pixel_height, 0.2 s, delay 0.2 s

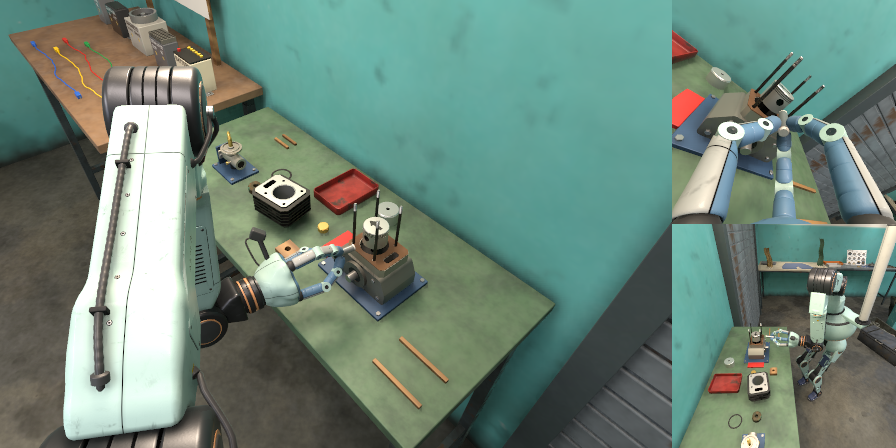R 1 588 525, 87 -4 50, 47 -27 -84, 7, tips 0 -12 146, 10 6 146, -9 5 146. Base. Camera 712, 0 70 72, 100 0 0

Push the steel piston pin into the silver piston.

R339254124474480487493t500514492i483488488m517490489 B500500500
